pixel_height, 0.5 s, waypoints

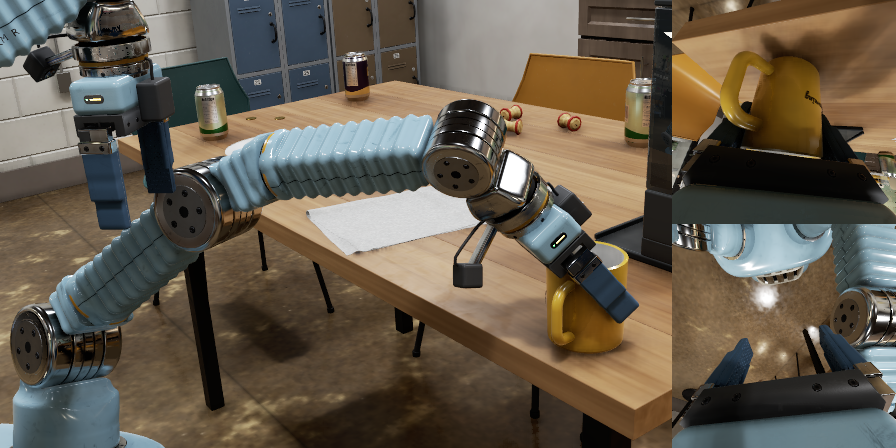R -213 232 742, 0 100 0, 21 0 98, 94. L 245 381 771, 63 77 13, -21 0 98, 86. Camera 439, -3 35 94, 100 8 0

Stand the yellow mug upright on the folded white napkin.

R137197207 L592274072500500500490
